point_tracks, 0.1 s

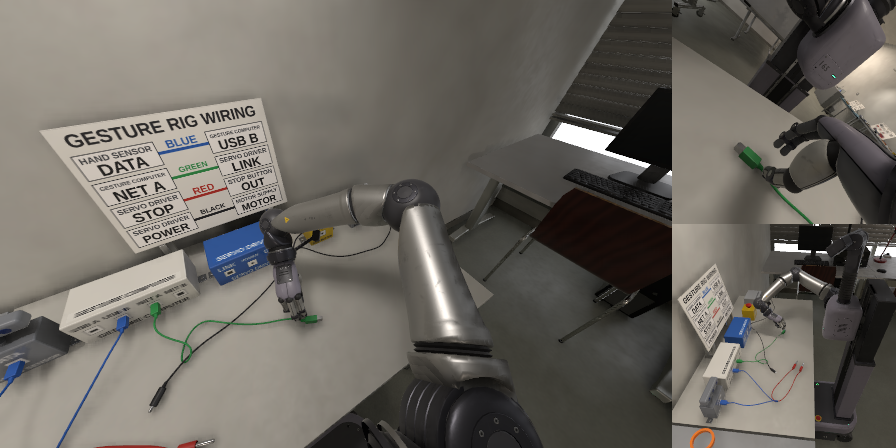R -82 193 524, 17 81 56, 14 54 -83, 25, tips 12 21 104, 20 58 105, 5 58 105, -8 34 56. Base. Camera 558, 0 -72 -69
0: (285.2, 269.8, 0.457)
1: (300.0, 297.6, 0.542)
2: (300.2, 313.9, 0.505)
3: (0.012, 0.021, 0.104)
4: (0.020, 0.058, 0.105)
5: (0.005, 0.058, 0.105)
6: (-0.008, 0.034, 0.056)
base: (0.000, 0.000, 0.000)

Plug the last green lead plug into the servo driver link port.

0: (285.1, 270.1, 0.460)
1: (299.8, 298.6, 0.544)
2: (299.6, 314.8, 0.507)
3: (0.012, 0.020, 0.104)
5: (0.005, 0.058, 0.106)
6: (-0.008, 0.034, 0.055)
